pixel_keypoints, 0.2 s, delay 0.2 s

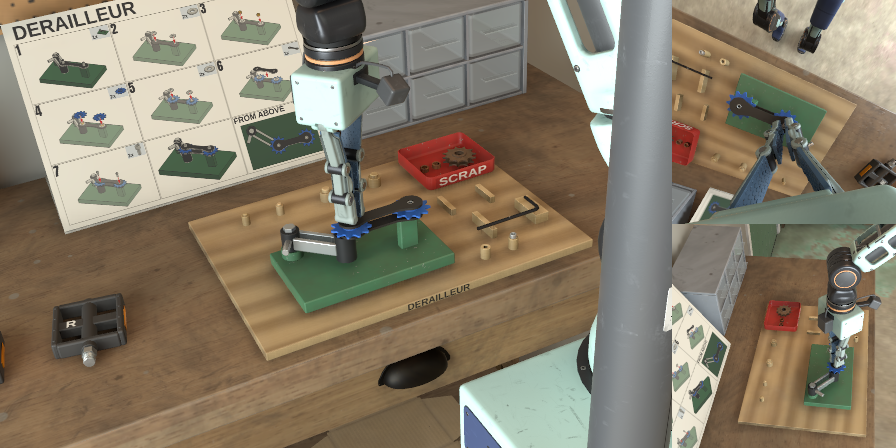R 15 -24 1082, 9 84 54, -46 51 -72, 6. Base. Camera 1555, -9 -84 -53

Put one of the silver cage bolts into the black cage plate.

R504333500511457507514484492 B500500500
